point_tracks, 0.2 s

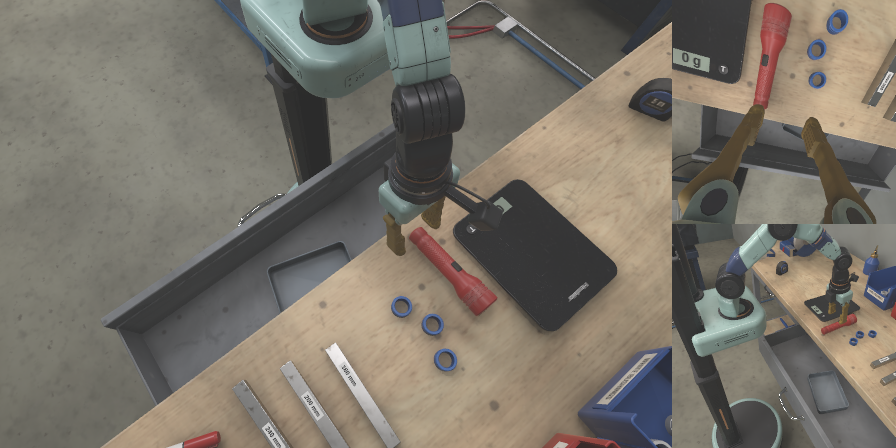R 108 8 539, 12 49 86, -79 57 -21, 49. Camera 783, -3 -39 -92
0: (418.6, 177.6, 0.435)
1: (431.5, 214.8, 0.546)
2: (394.2, 243.2, 0.531)

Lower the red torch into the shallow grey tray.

0: (449.9, 196.5, 0.455)
1: (459.3, 230.5, 0.563)
2: (424.1, 258.8, 0.549)
